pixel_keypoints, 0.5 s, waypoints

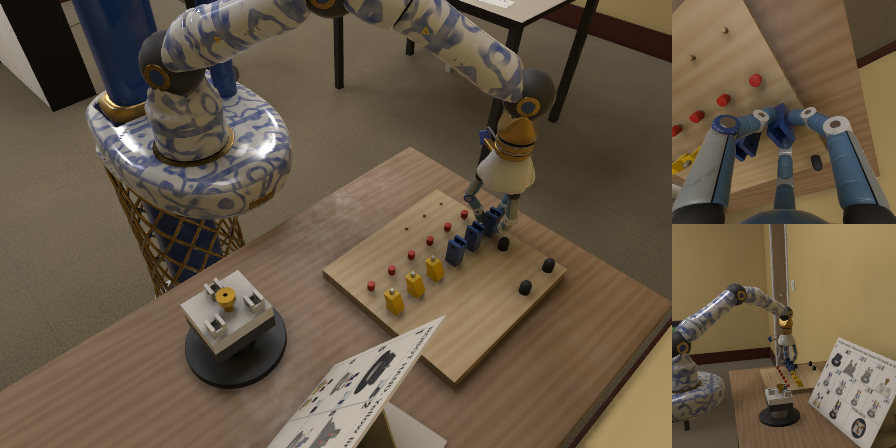R 284 -12 914, 1 70 71, 95 21 -22, 19, tips 0 -19 147, 12 7 145, -16 12 147. Base. Camera 704, -2 -71 -71

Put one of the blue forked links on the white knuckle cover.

R672400487651478486663481490t500510494i493497495m511489492 B500500500
